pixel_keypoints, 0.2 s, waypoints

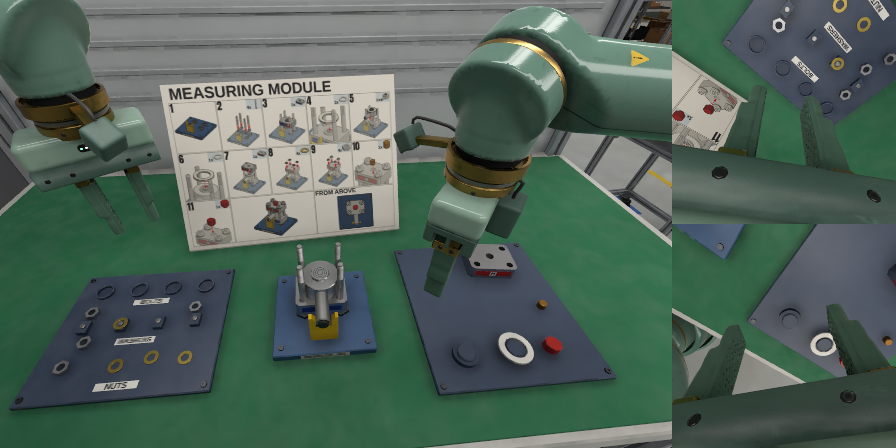R 134 48 372, 0 75 67, 58 -54 61, 68. L -256 -10 389, 0 74 67, -82 39 -43, 30. Base. Camera 434, 0 -75 -67

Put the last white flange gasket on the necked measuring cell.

R672442483629607482640534490 L245351499276498499319476499 B500500500
